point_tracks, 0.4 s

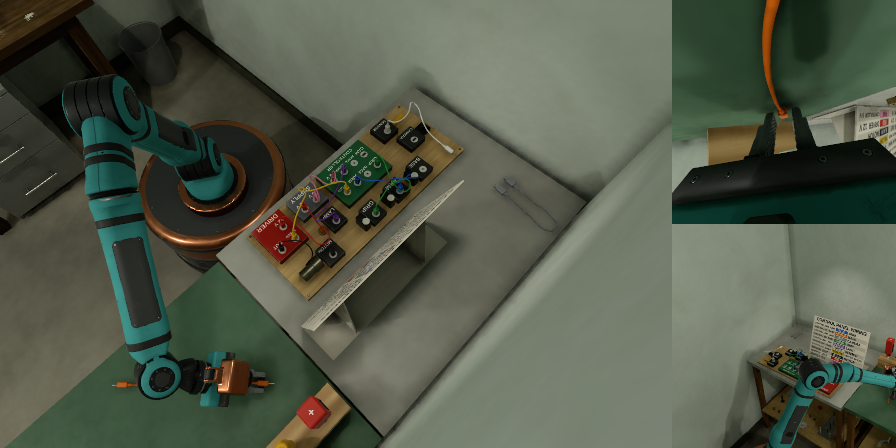R -180 366 964, 82 28 51, 4 -90 43, 23. Camera 1019, -7 -43 -90
0: (206.5, 377.1, 0.903)
1: (256.0, 391.8, 0.955)
2: (258.2, 371.8, 0.973)

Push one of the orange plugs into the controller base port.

0: (207.1, 377.2, 0.903)
1: (257.0, 386.6, 0.961)
2: (258.0, 377.1, 0.969)
